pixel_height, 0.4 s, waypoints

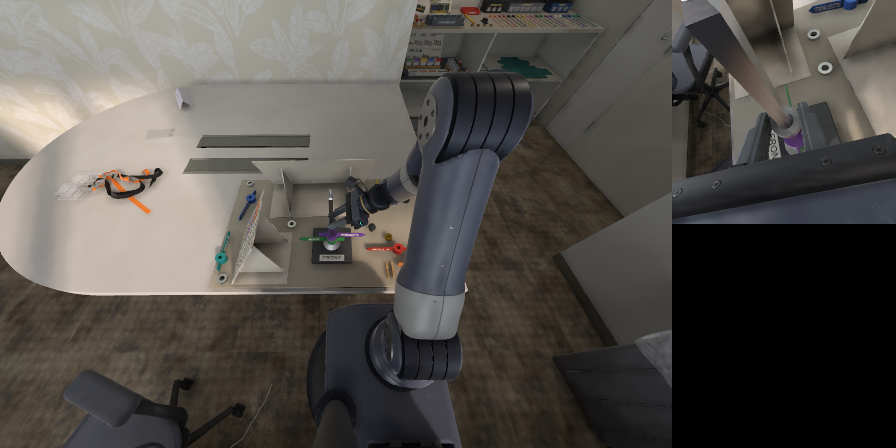R -12 593 411, -77 64 -1, 0 1 100, 32. Base. Head 0 56. Camera 778, 0 83 56, 100 0 0

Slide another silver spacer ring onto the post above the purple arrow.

R331222174500500500468 B500500500
